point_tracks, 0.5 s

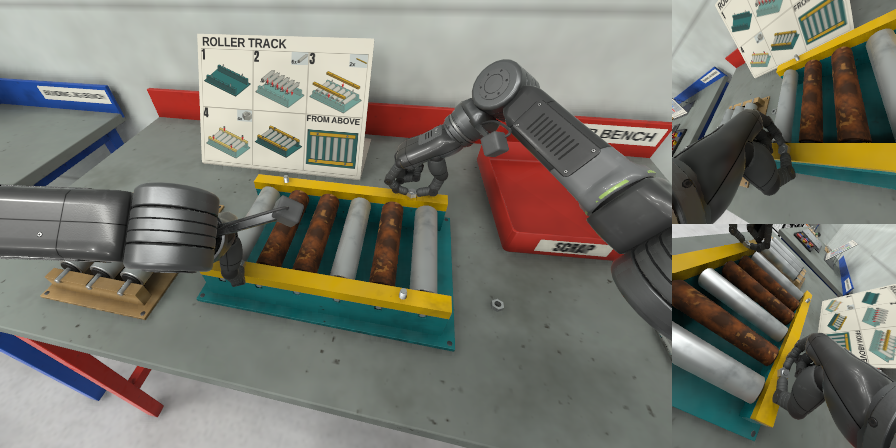R 143 -54 594, 3 70 71, -98 -13 17, 5, tips 18 33 106, 18 61 108, 6 45 63, -10 43 56, -22 42 50. L -151 69 485, 4 70 71, 31 67 -68, 5, tips 18 -33 106, 18 -61 108, 7 -44 62, -10 -43 56, -22 -42 51. Base. Camera 456, -3 -70 -71
0: (420.9, 137.7, 0.508)
1: (417.3, 195.2, 0.592)
2: (403.8, 193.7, 0.596)
3: (0.018, 0.033, 0.106)
4: (0.018, 0.061, 0.108)
5: (0.006, 0.045, 0.063)
6: (-0.010, 0.043, 0.056)
7: (-0.022, 0.042, 0.050)
10: (213.3, 210.9, 0.400)
11: (238.3, 273.8, 0.477)
12: (236.8, 261.5, 0.494)
13: (0.018, -0.033, 0.106)
14: (0.018, -0.061, 0.108)
15: (0.007, -0.044, 0.062)
16: (-0.010, -0.043, 0.056)
17: (-0.022, -0.042, 0.051)
base: (0.000, 0.000, 0.000)

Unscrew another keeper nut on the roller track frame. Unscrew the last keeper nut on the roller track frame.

0: (421.2, 137.6, 0.508)
1: (420.6, 195.5, 0.590)
2: (401.3, 193.3, 0.597)
3: (0.017, 0.025, 0.107)
4: (0.017, 0.069, 0.107)
5: (0.007, 0.044, 0.066)
6: (-0.010, 0.042, 0.058)
7: (-0.022, 0.041, 0.053)
10: (213.5, 211.2, 0.400)
11: (238.8, 276.7, 0.473)
12: (236.6, 259.2, 0.497)
13: (0.017, -0.025, 0.107)
14: (0.017, -0.069, 0.108)
15: (0.007, -0.044, 0.066)
16: (-0.010, -0.041, 0.058)
17: (-0.021, -0.041, 0.053)
